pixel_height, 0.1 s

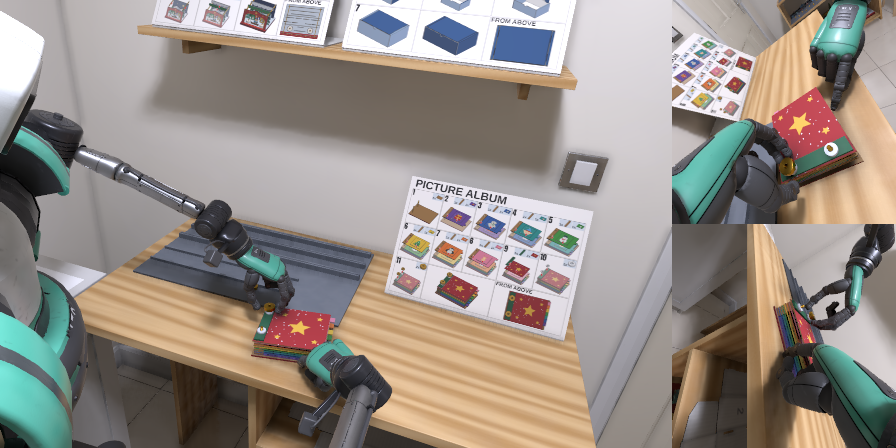R 36 679 660, 16 90 41, -66 -22 72, 0, tips 33 78 94, 29 110 122, 6 40 64, -10 37 59, -22 37 54. L -98 617 809, 3 100 2, -100 3 -1, 31, tips 14 -24 124, 24 -70 126, 6 -69 125, -10 -41 66, -22 -39 59. Base. Camera 679, 3 45 89, 100 -8 0

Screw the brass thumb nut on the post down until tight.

R326382000500500500500t500500500i500500500m500500500r500500500l500500500 L267305062500465500501t500500500i500500500m500501500r500500500l500500500 B500500500
